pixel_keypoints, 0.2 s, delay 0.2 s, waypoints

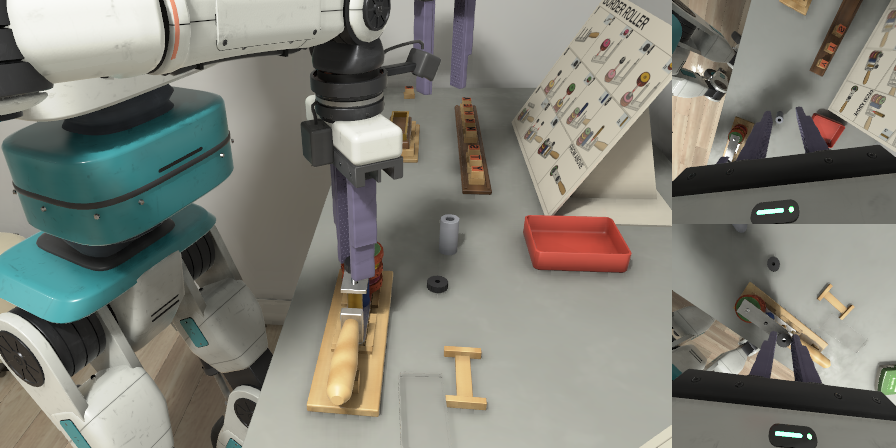R 21 37 626, 5 86 50, 37 45 -81, 26. L 142 -193 785, 4 87 50, 91 -24 33, 42. Base. Camera 1272, -4 -87 -50

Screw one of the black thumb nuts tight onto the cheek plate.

R512408507508546503523574510 L609147501 B499500500
